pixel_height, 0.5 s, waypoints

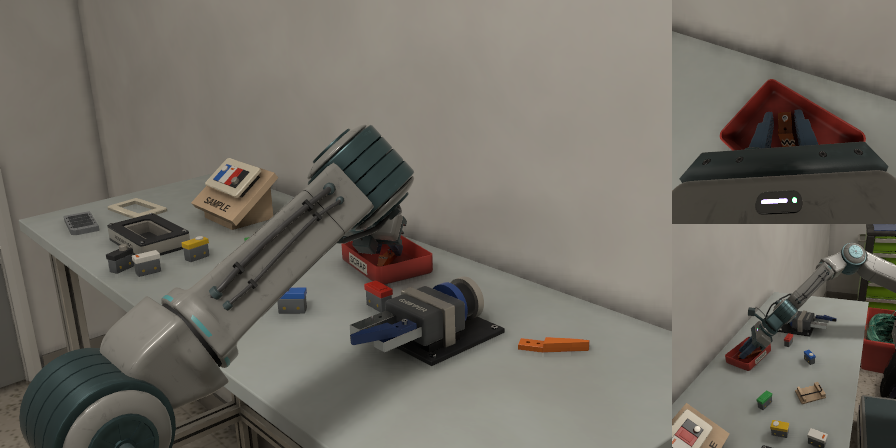R 57 522 1372, 31 68 66, 90 0 -43, 30. Camera 550, -2 33 95, 100 7 0

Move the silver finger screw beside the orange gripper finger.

R388244031500500500500
